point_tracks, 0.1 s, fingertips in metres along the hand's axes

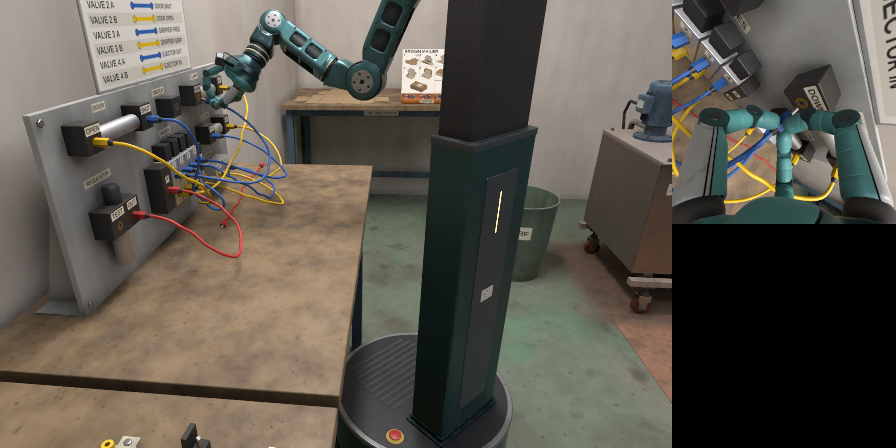R -320 -313 1181, -77 52 36, -19 -73 66, 9, tips 0 -15 137, 7 4 133, -14 8 137. Base. Camera 1290, -2 -91 -42
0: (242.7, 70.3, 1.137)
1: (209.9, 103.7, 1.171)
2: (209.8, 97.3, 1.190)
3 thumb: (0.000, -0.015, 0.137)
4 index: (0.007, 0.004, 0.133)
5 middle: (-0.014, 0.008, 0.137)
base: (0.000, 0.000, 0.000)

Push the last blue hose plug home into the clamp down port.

0: (242.3, 69.1, 1.134)
1: (209.9, 102.0, 1.172)
2: (209.9, 97.7, 1.185)
3 thumb: (0.000, -0.009, 0.133)
4 index: (0.006, 0.004, 0.133)
5 middle: (-0.005, 0.001, 0.130)
